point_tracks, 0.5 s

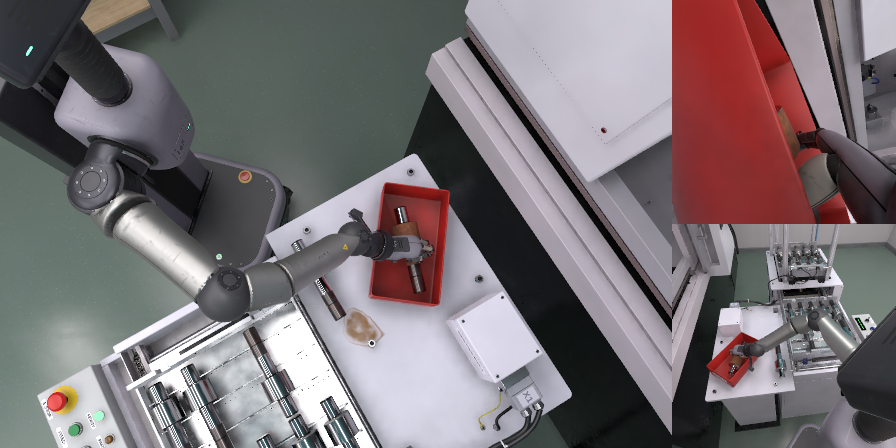R 173 73 1106, 26 43 87, 96 -21 -18, 61, tips 13 1 105, 20 77 105, 7 71 105, -8 34 52. Camera 1120, 0 -22 -98
0: (403.2, 233.5, 1.002)
1: (392.9, 258.3, 1.113)
2: (427.6, 251.3, 1.099)
3: (0.013, 0.001, 0.105)
4: (0.020, 0.077, 0.105)
5: (0.007, 0.071, 0.105)
6: (-0.008, 0.034, 0.052)

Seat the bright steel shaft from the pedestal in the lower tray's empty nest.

0: (403.0, 229.7, 0.954)
1: (391.3, 256.2, 1.066)
2: (428.9, 248.6, 1.051)
5: (0.006, 0.077, 0.105)
6: (-0.008, 0.034, 0.055)
